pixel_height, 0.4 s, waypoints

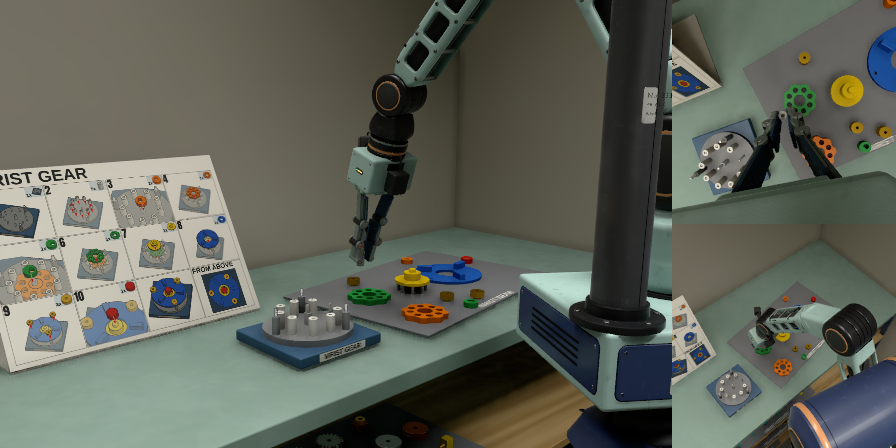R 48 275 1160, -19 95 25, 80 0 60, 13. Base. Camera 386, 0 19 98, 100 0 0

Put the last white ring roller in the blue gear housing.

R334266112499489500496 B500500500
